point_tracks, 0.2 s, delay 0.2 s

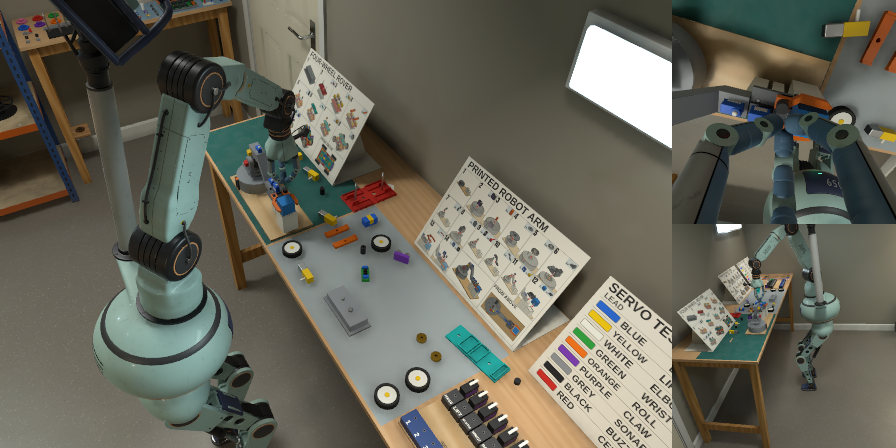R -149 -133 1562, 1 71 70, 24 68 -69, 3, tips 0 -10 146, 8 5 147, -8 4 146. Base. Camera 2008, -1 -71 -70
0: (279.9, 142.7, 1.478)
1: (282.5, 174.3, 1.570)
2: (283.9, 179.2, 1.554)
3: (0.000, -0.010, 0.146)
4: (0.008, 0.005, 0.147)
5: (-0.008, 0.004, 0.146)
base: (0.000, 0.000, 0.000)

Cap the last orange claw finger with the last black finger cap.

0: (279.7, 140.2, 1.473)
1: (282.2, 172.0, 1.565)
2: (283.6, 177.2, 1.548)
3: (0.000, -0.010, 0.147)
4: (0.009, 0.005, 0.147)
5: (-0.009, 0.005, 0.146)
